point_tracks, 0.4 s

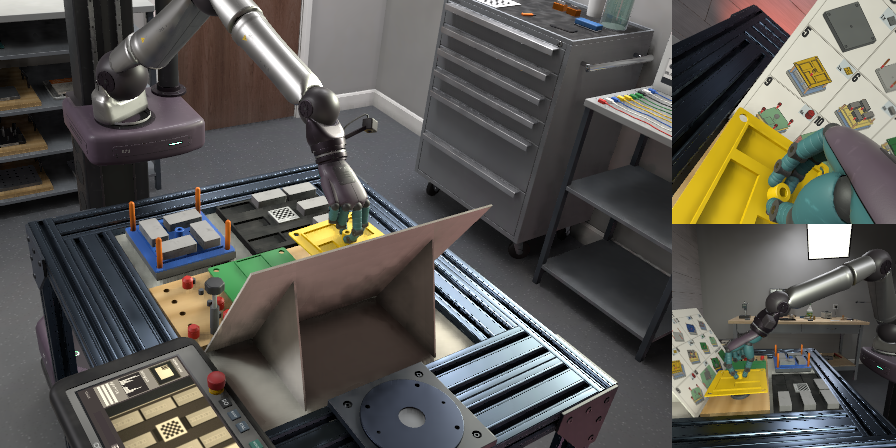R 22 15 1314, -10 84 53, 53 50 -69, 9, tips 15 35 124, 24 58 125, 6 60 125, -10 43 56, -22 42 51. Base. Camera 1643, 9 -84 -53
0: (353.5, 175.1, 1.250)
1: (342.4, 227.1, 1.324)
2: (350.6, 234.9, 1.304)
3: (0.015, 0.035, 0.124)
4: (0.024, 0.058, 0.125)
5: (0.006, 0.060, 0.125)
6: (-0.010, 0.043, 0.056)
7: (-0.022, 0.042, 0.051)
base: (0.000, 0.000, 0.000)

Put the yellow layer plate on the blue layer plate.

0: (355.3, 162.7, 1.236)
1: (345.2, 217.1, 1.307)
2: (350.9, 222.5, 1.293)
3: (0.016, 0.049, 0.120)
4: (0.022, 0.052, 0.123)
5: (0.006, 0.050, 0.121)
6: (-0.010, 0.042, 0.056)
7: (-0.021, 0.041, 0.051)
